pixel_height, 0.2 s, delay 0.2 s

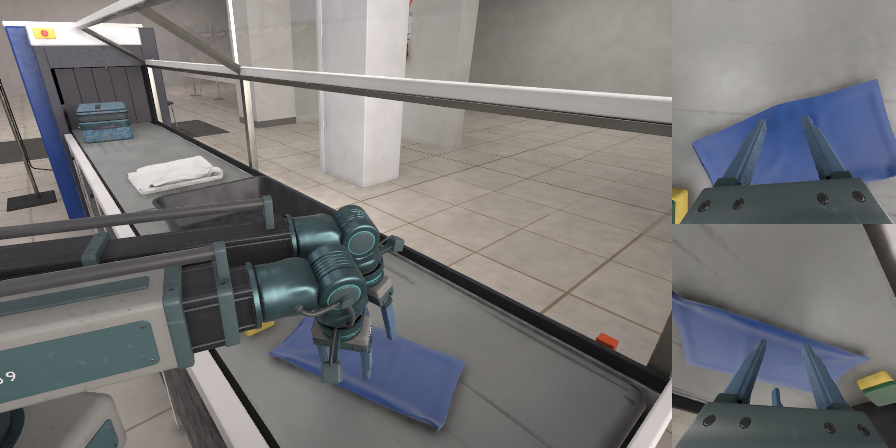R 15 487 470, 8 95 30, -97 0 24, 52. L 77 488 581, 21 95 21, 72 -1 -69, 52. Camera 529, 0 42 91, 100 1 0

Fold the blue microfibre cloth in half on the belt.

R346379017501500500500 L376334017501500499500
